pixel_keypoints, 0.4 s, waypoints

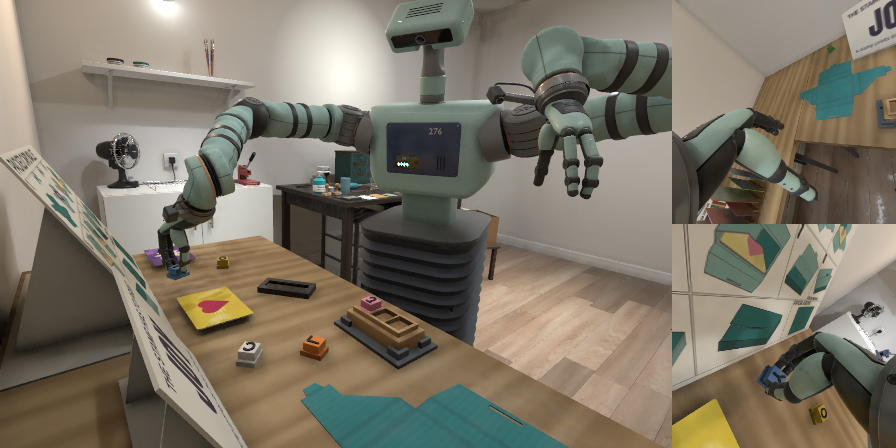R -303 79 655, -3 97 24, -85 -15 51, 19, tips 13 22 105, 18 53 106, 3 54 105. L 298 -54 465, -3 97 24, 9 -23 97, 81, tips 13 10 103, 18 -89 104, 3 -90 105. Base. Camera 290, 3 -97 -24

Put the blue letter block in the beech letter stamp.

R337452486347548493339544481t500507498i500495499m500498499 L735298500 B500500500
